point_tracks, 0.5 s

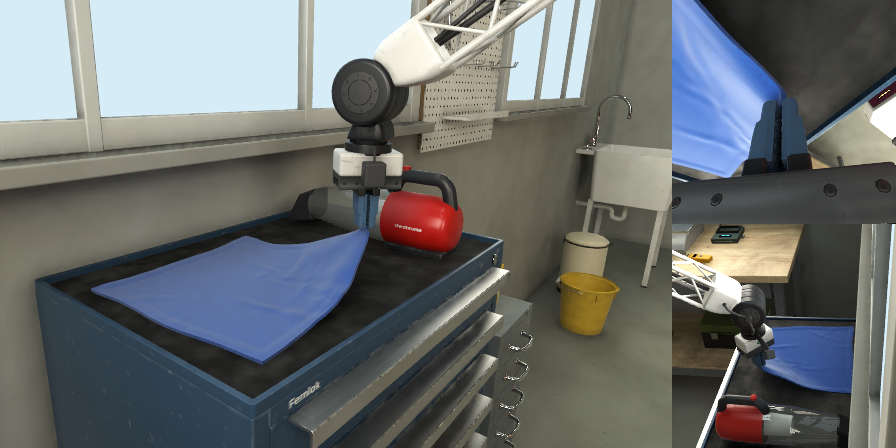R 44 -10 776, -4 96 28, 98 -2 20, 3. Camera 1267, 3 -96 -28
0: (367.7, 138.7, 0.742)
1: (356.2, 216.8, 0.774)
2: (370.7, 216.5, 0.779)

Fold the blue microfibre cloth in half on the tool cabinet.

0: (336.6, 95.3, 0.669)
1: (327.0, 183.9, 0.699)
2: (340.5, 183.3, 0.706)
